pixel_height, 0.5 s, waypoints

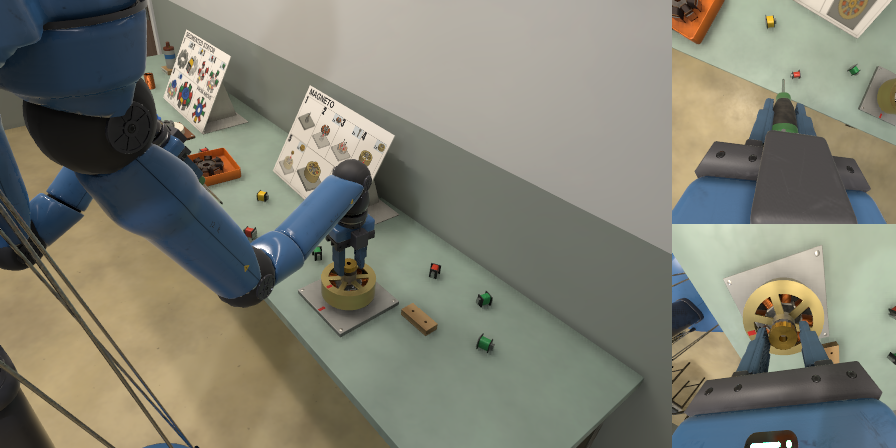R 35 730 850, 0 100 0, 86 0 52, 43. L -337 595 1024, 34 85 40, 76 0 -65, 30. Base. Camera 836, 0 59 81, 100 -1 0

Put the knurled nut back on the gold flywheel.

R348264106500375500500 L190171242500500500471 B500500500
